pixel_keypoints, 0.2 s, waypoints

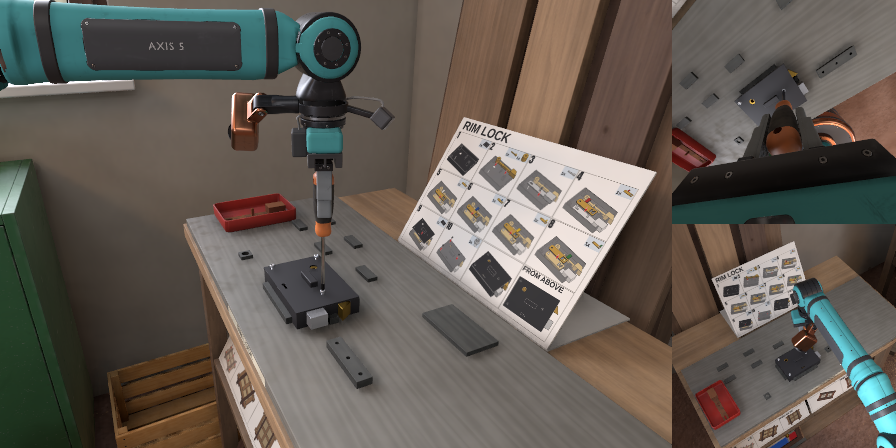R -18 -30 729, -1 92 40, 7 40 -91, 33. Camera 478, 0 -91 -41

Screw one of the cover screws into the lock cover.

R485354498486464494487480506
